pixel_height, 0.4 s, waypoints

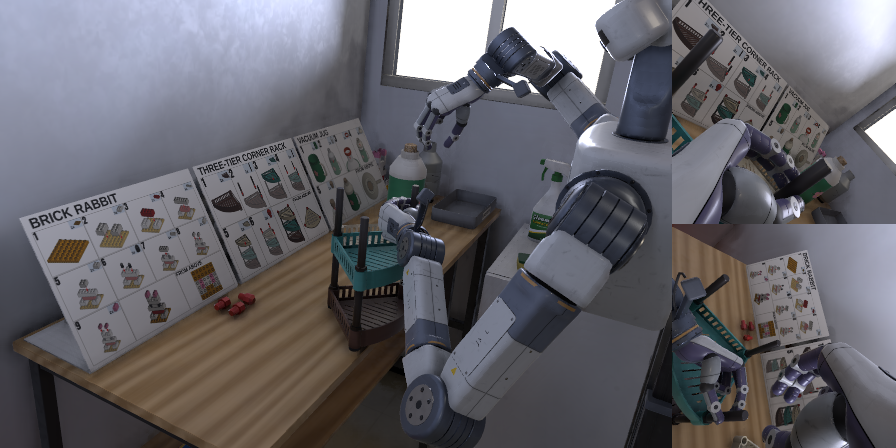R 228 263 1182, -10 95 31, -96 -1 -26, 30, tips 15 24 124, 24 69 125, 7 69 125, -10 41 66, -21 39 60. L 193 419 1211, 50 3 87, 87 4 -50, 12, tips 15 -30 125, 24 -57 126, 8 -57 126, -10 -42 56, -22 -42 51. Camera 659, 2 36 93, 100 -6 0

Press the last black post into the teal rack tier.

R414162331492500498501t500500500i501500500m500500500r500500500l500500500 L404210240497500502522t500509500i500488500m499485499r500501503l501502503
